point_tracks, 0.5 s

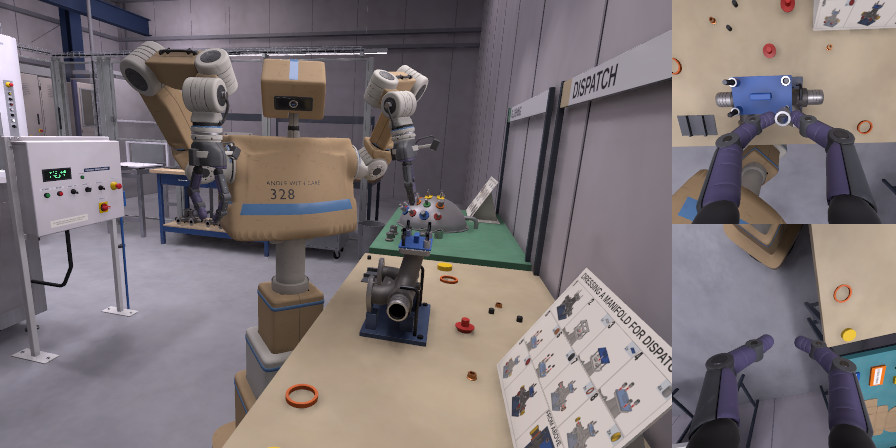R -261 -20 834, -3 98 22, 84 15 -52, 24, tips 0 -20 145, 0 20 146. L 197 -67 1040, 17 97 16, -25 20 -95, 14, tips 0 15 146, 0 -16 147. Base. Camera 523, 4 -98 -22
0: (206.6, 154.4, 0.808)
1: (201.6, 211.8, 0.845)
2: (215.9, 214.6, 0.823)
3: (0.000, -0.020, 0.145)
4: (0.000, 0.020, 0.146)
10: (404.5, 150.2, 1.021)
11: (410.8, 197.8, 1.024)
12: (411.8, 195.9, 1.057)
13: (0.000, 0.015, 0.146)
14: (0.000, -0.016, 0.147)
base: (0.000, 0.000, 0.000)

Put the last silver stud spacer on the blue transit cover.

0: (206.7, 154.5, 0.807)
1: (201.7, 212.0, 0.845)
2: (216.1, 214.8, 0.822)
10: (393.3, 157.6, 1.026)
11: (399.2, 204.6, 1.035)
12: (400.1, 203.3, 1.055)
13: (0.000, 0.009, 0.144)
14: (0.000, -0.007, 0.143)
